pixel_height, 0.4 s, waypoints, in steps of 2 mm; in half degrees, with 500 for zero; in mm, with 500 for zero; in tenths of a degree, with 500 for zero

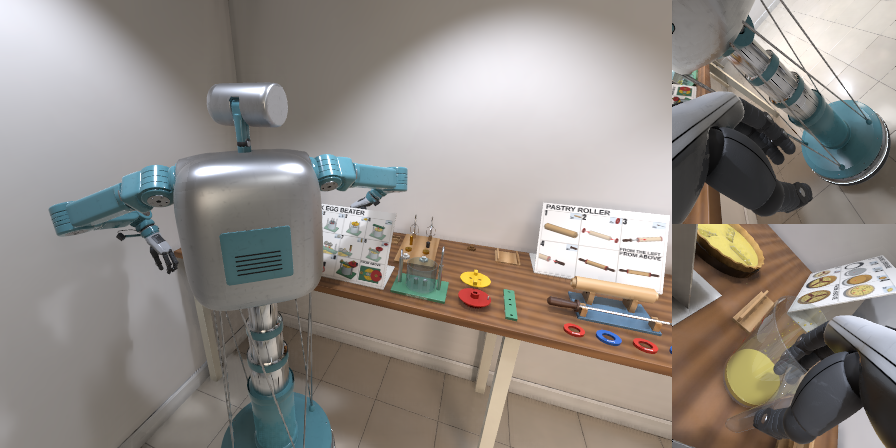R 96 603 1480, -6 100 3, -92 -6 39, 41, tips 16 20 124, 22 76 125, 4 76 125. L -662 637 1110, 0 100 1, -91 -1 42, 33, tips 15 -23 125, 21 -71 126, 4 -71 125. Base. Camera 1585, 0 38 92, 100 1 0

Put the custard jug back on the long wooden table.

R356221492500500500488t500499500i500501500m500501500 L164268474t500500500i500501500m500500500 B500500500
